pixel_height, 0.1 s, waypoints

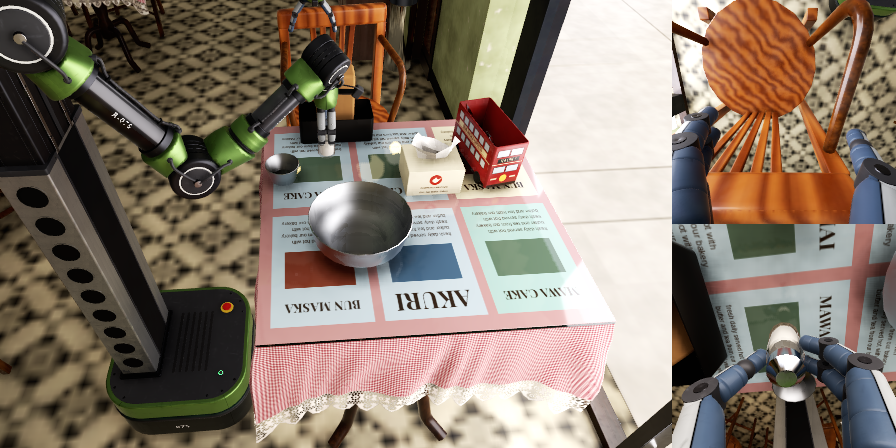R -23 690 960, 0 100 0, 7 0 -100, 30, tips 0 -24 144, 12 24 147, -12 22 146. L -78 729 1627, 0 100 0, -100 0 -8, 126, tips 0 75 145, 12 -74 147, -12 -74 147. Camera 813, 0 72 69, 100 0 0

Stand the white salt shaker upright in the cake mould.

R309126147501500501486t500519493i500484495m500485495 L312026084500500500500
